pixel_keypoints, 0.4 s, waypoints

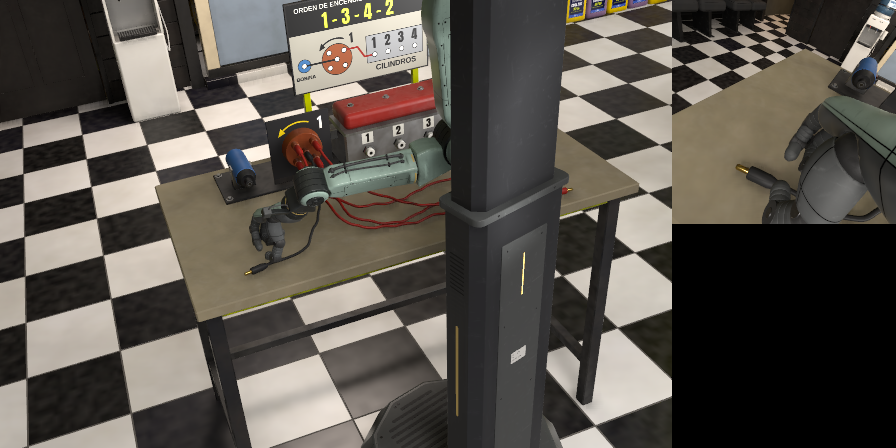R -171 75 1798, -16 90 41, -53 -43 73, 15, tips 22 32 129, 23 81 131, 8 53 90, -13 48 80. Base. Camera 1074, -9 -83 -55

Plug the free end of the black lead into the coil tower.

R428495503t500500500i500501500m500500500r500500500 B500500500
